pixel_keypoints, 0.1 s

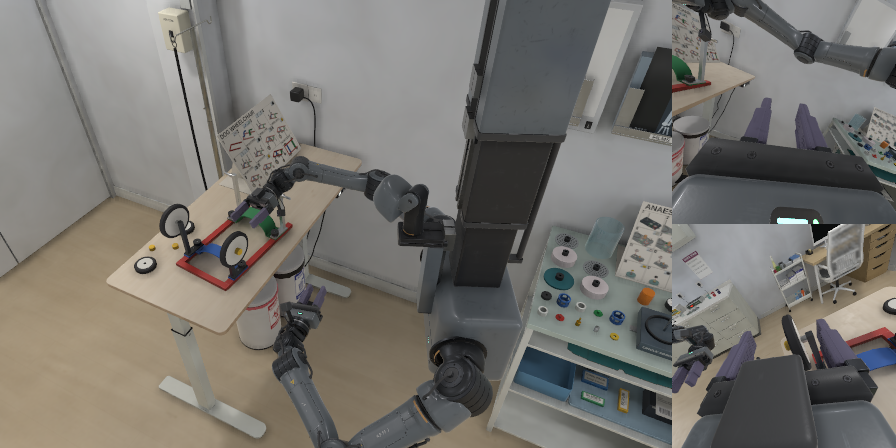R -308 -14 1670, -57 67 -47, -76 -23 60, 88. L -61 206 1543, 36 -69 63, 91 9 -42, 36. Base. Camera 2228, -1 -75 -66

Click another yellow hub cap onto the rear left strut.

R427468513420515524396499514 L464644500 B500500500
